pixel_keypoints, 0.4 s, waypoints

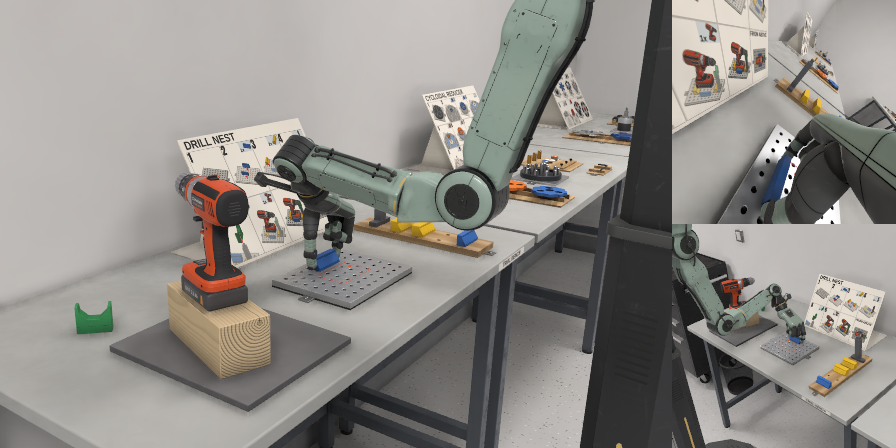R -23 65 1455, -2 95 30, 57 -24 79, 45, tips 20 11 149, 19 97 150, 8 54 76, -14 52 68. Base. Camera 527, 2 -95 -30

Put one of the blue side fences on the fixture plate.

R489466501481552505495543497t500501500i500499500m500500500r500500500 B500500500
